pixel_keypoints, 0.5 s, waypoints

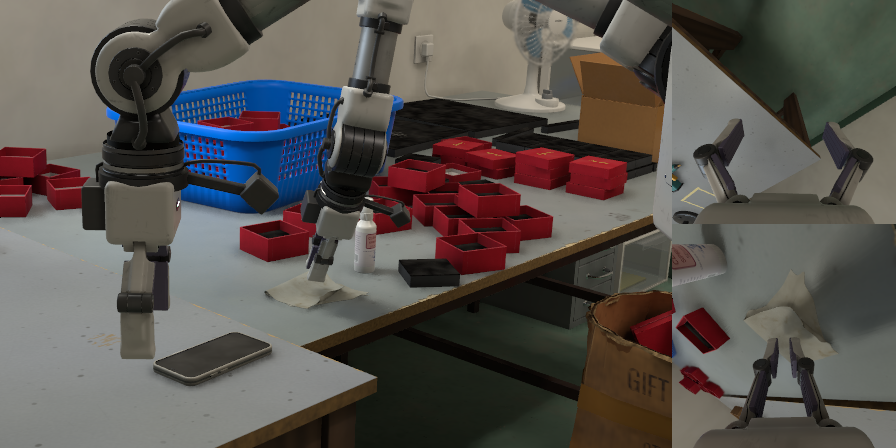R -28 62 1594, -26 75 61, 10 65 -76, 14. L -156 89 892, -3 96 28, 4 28 -96, 96. Camera 1297, 3 -96 -28

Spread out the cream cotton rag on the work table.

R464442538468549519454561515 L309449500302701500320623500
